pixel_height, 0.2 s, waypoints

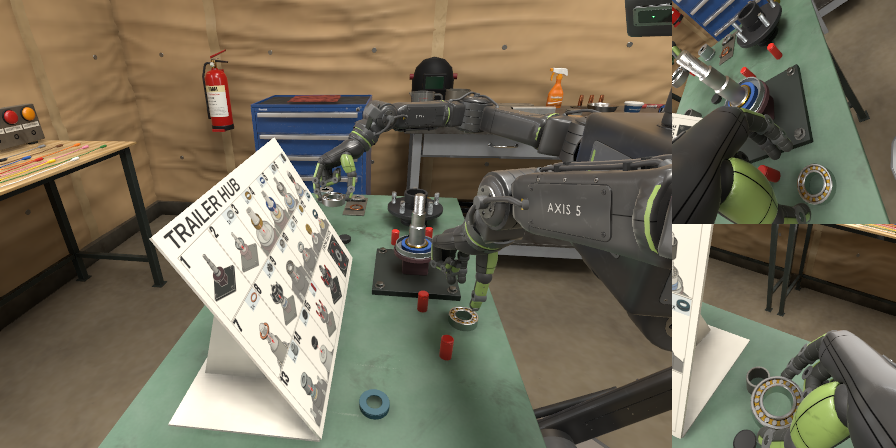R -13 316 823, -5 88 -48, -100 -2 8, 33, tips 15 13 124, 15 78 125, 6 44 64, -9 41 58, -21 40 52. L 199 355 500, 0 100 0, 12 0 -99, 53, tips 15 -13 125, 24 -81 125, 6 -81 126, -10 -40 66, -21 -39 60. Base. Camera 423, -1 43 90, 100 2 0

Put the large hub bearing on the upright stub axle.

R346187136500495500486t500513499i501488499m500501498r499501499l500500500 L466290064500500500501t500500500i500500500m500500500r500500500l501500499 B500500500
